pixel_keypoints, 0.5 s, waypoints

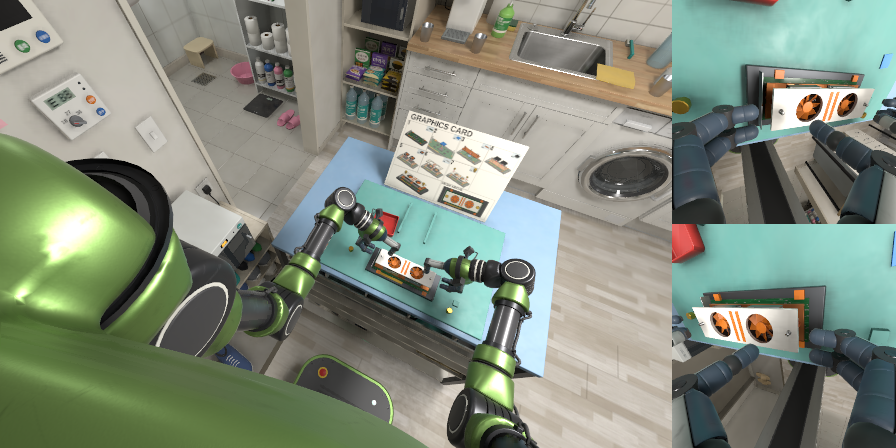R 304 166 863, -35 33 88, 82 57 11, 50, tips 0 -34 133, 12 33 134, -12 33 134. L 148 92 910, 35 64 69, 82 15 -55, 51, tips 0 35 133, 12 -33 134, -12 -34 134. Base. Camera 917, 0 -53 -85

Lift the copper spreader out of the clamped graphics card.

R623564506583564503603584507t500498501i500502501m500502501 L537508498559547492536539500t500502501i500498501m500498501 B500500500
